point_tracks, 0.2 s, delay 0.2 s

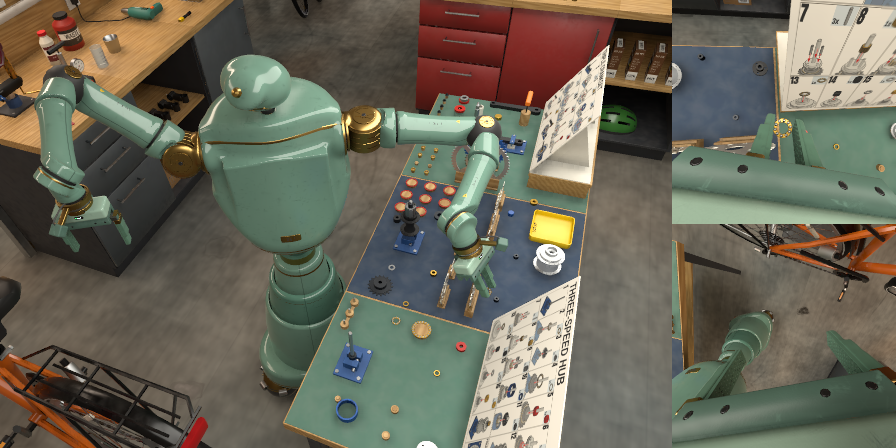R -546 42 1209, 7 68 73, -99 14 -3, 110. L 383 162 1316, 47 79 40, -60 62 -51, 25. Base. Camera 2143, -8 -68 -73
0: (77.6, 204.7, 1.121)
1: (128.2, 236.9, 1.211)
2: (72.0, 245.1, 1.207)
10: (469.4, 250.7, 1.267)
11: (482.5, 293.2, 1.304)
12: (490.6, 281.1, 1.327)
base: (0.000, 0.000, 0.000)

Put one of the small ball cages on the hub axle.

0: (77.5, 204.6, 1.121)
1: (128.2, 236.9, 1.211)
2: (72.0, 245.1, 1.207)
10: (430.1, 261.0, 1.255)
11: (445.1, 302.6, 1.294)
12: (452.5, 292.2, 1.313)
